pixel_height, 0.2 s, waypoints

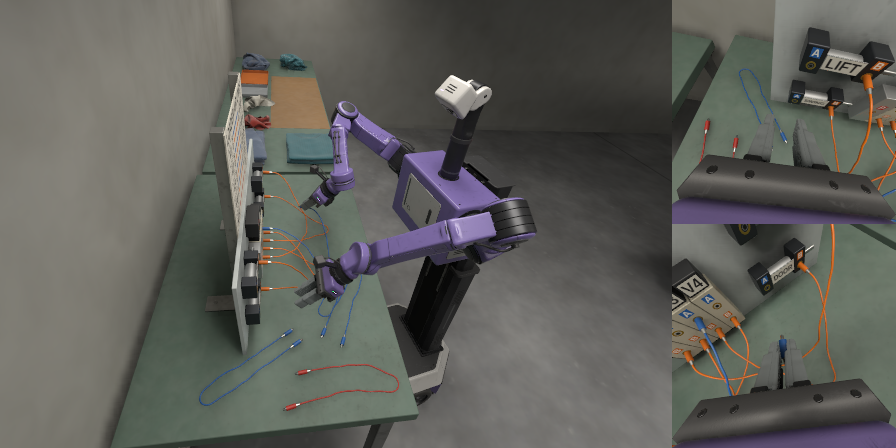R -49 790 1059, -60 76 24, 37 0 93, 11. L -33 751 590, -74 67 -10, -14 0 99, 28. Base. Camera 954, 5 64 77, 100 -8 0

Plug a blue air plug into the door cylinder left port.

R296203153500477504490 L300296203 B500500500
